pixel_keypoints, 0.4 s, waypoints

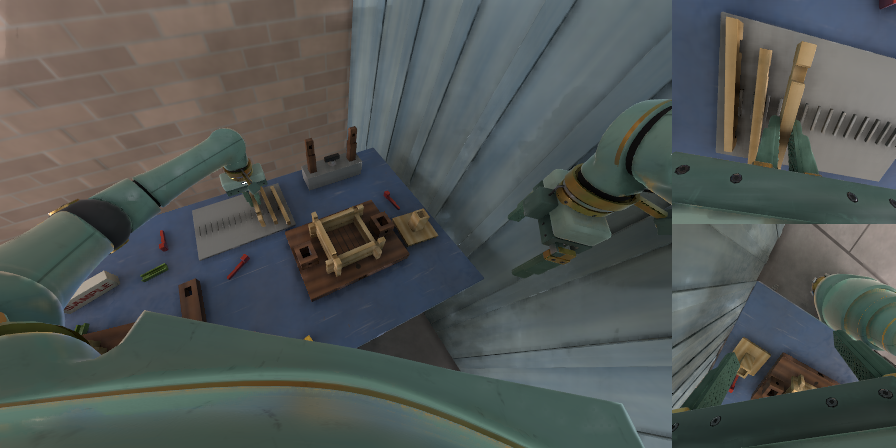R 328 31 400, 0 54 84, -34 79 -51, 110. L -255 -71 704, 0 54 84, -91 35 -23, 11. Base. Camera 614, 0 -55 -84

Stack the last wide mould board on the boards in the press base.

R743461499 L411395376421447395428444393 B500500500
